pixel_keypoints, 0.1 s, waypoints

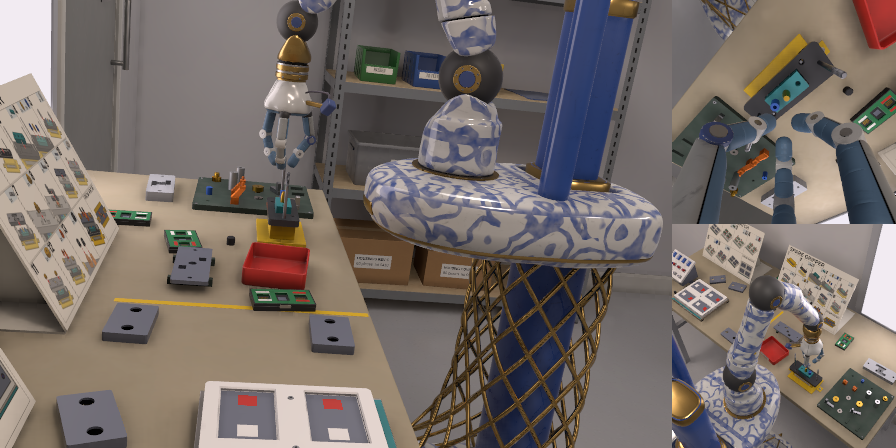R -99 -120 1390, -12 95 29, -90 1 -43, 19, tips 0 -18 147, 15 8 147, -15 9 147. Base. Camera 426, 12 -95 -29

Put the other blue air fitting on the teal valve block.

R446294505451390507429389505t500499500i501501500m499500500 B500500500
